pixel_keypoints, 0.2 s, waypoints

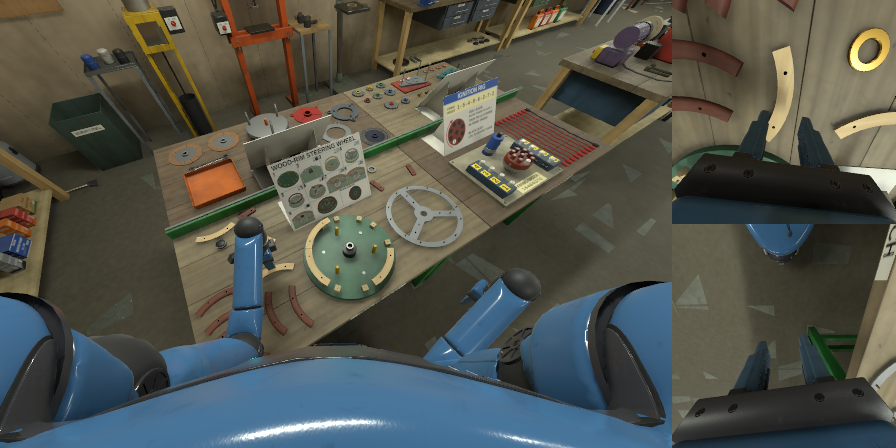R 437 266 719, 1 55 84, -65 -63 42, 40. L -249 138 836, 1 55 83, -43 -75 50, 40. Base. Camera 848, 0 -55 -83

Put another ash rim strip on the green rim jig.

R656606501 L424537520431549517435569518 B500500500
